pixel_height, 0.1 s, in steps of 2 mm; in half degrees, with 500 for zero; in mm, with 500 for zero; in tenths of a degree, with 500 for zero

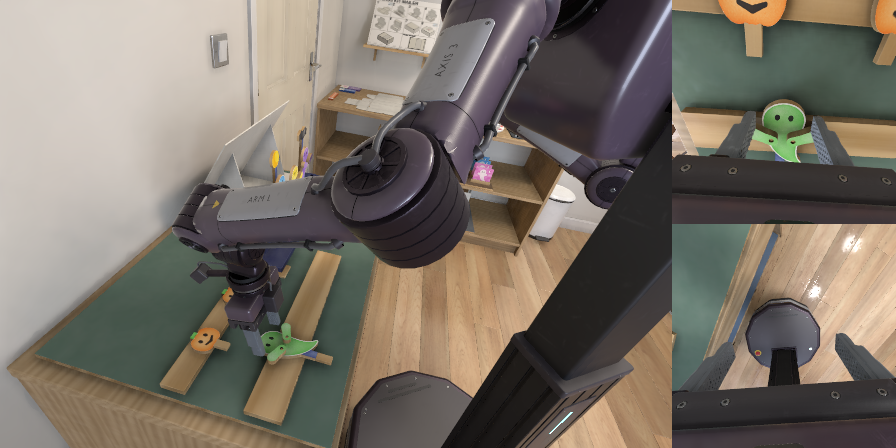R 338 344 826, 0 100 0, 94 0 33, 110. L -70 538 400, 21 98 -5, 25 -1 97, 60. Base. Camera 1383, 6 57 82, 99 -11 0

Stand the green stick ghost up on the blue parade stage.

R447162520500500500500 L265333421500500500500 B500500500
